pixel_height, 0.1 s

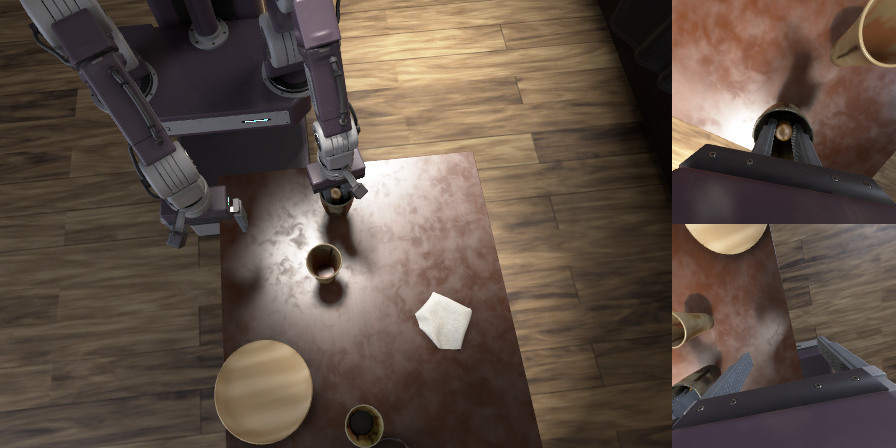R -243 874 302, 0 100 0, -99 0 -11, 110. L 0 961 412, 0 100 0, -94 0 -34, 28. Camera 1038, 0 94 33, 100 0 0

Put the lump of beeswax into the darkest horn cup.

R213227164 L335195066500500500499
